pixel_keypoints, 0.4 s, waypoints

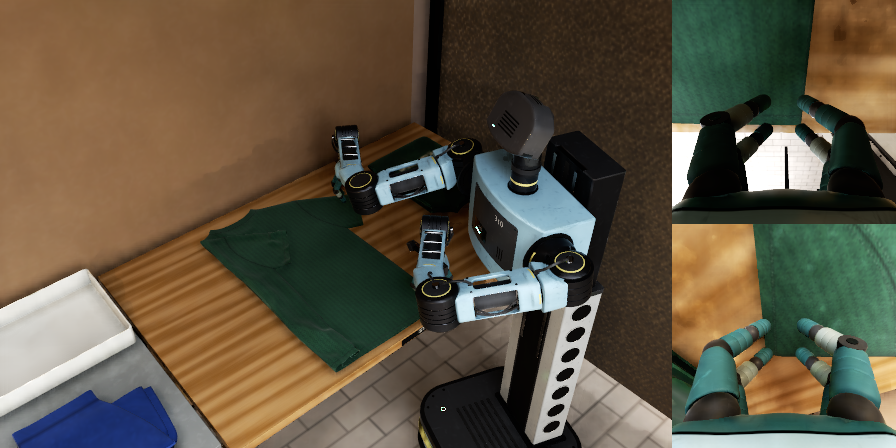R 43 -94 2198, 5 77 63, -99 12 -7, 26, tips 18 -21 131, 19 21 131, -19 22 131, -19 -21 131. L 257 181 1851, 5 77 64, 78 -43 46, 26, tips 19 21 131, 19 -21 131, -19 -21 131, -19 21 131. Base. Camera 1364, -4 -77 -64

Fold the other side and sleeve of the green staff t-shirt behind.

R511418507518462506507464507t500500500i500500500m500500500r500500500 L595558508600599508586613506t500500500i500500500m500499500r500501500 B500500500
